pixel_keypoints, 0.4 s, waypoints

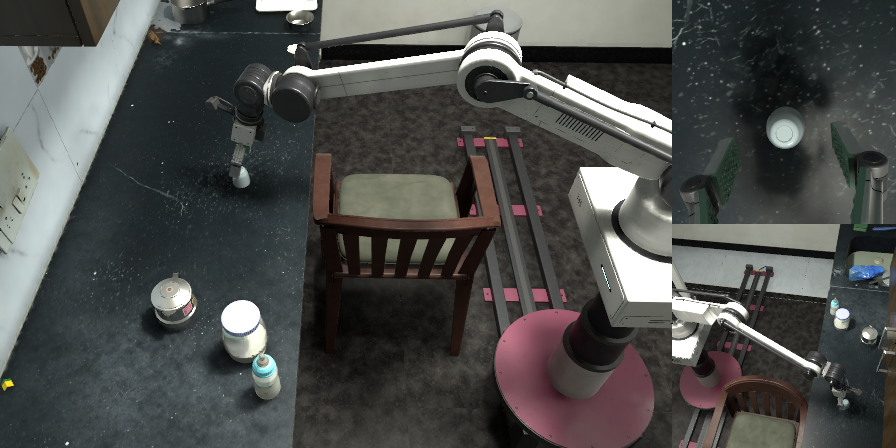R -243 -158 1484, -25 60 76, 19 -74 64, 79. Camera 1915, 0 -65 -76

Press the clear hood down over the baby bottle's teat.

R411378528
